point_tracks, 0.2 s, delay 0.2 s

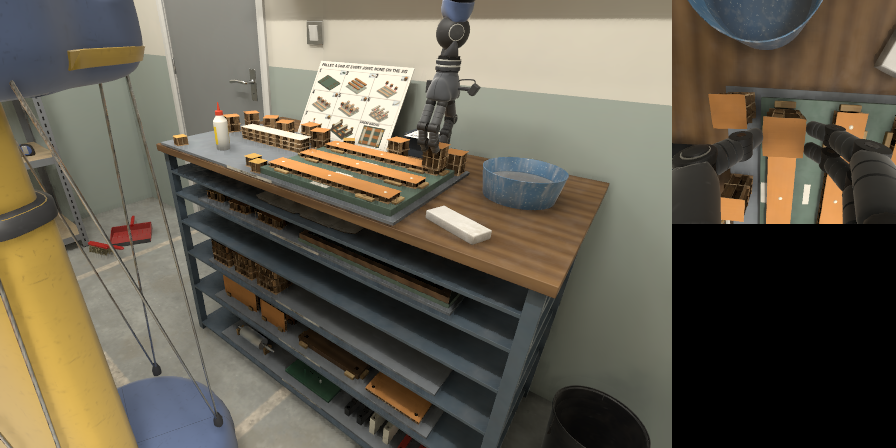R 272 -221 1018, -2 89 46, -64 35 -69, 53, tips 0 -38 176, 15 38 178, -15 37 178. Base. Camera 1267, 1 -89 -46
0: (442.9, 94.4, 0.962)
1: (442.3, 138.3, 1.043)
2: (429.9, 143.8, 0.992)
3: (0.000, -0.038, 0.176)
4: (0.015, 0.038, 0.178)
5: (-0.015, 0.037, 0.178)
base: (0.000, 0.000, 0.000)

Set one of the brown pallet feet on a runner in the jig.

0: (442.8, 94.5, 0.962)
1: (443.5, 137.8, 1.048)
2: (428.4, 144.5, 0.987)
3: (0.000, -0.048, 0.176)
4: (0.015, 0.046, 0.178)
5: (-0.015, 0.045, 0.178)
